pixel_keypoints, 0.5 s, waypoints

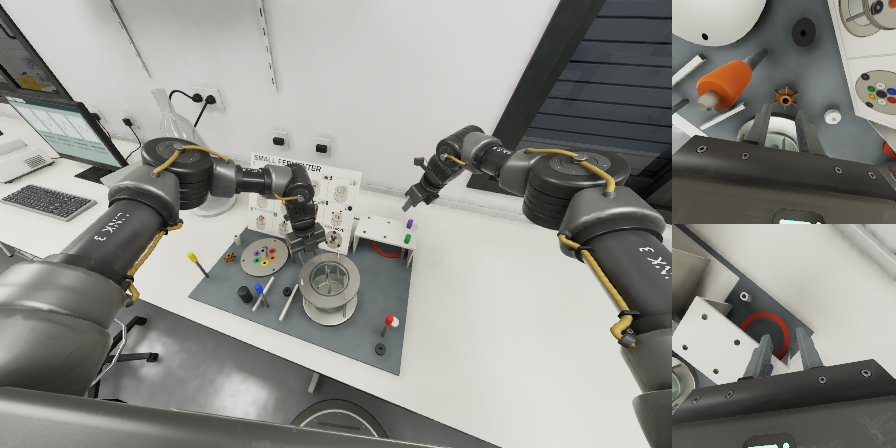R 260 -64 787, -19 45 88, 84 -39 38, 34. L -84 116 736, 6 78 63, 87 -35 34, 34. Base. Camera 683, 0 -70 -72

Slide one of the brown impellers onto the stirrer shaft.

R591441500 L469518530481552527467562527 B500500500
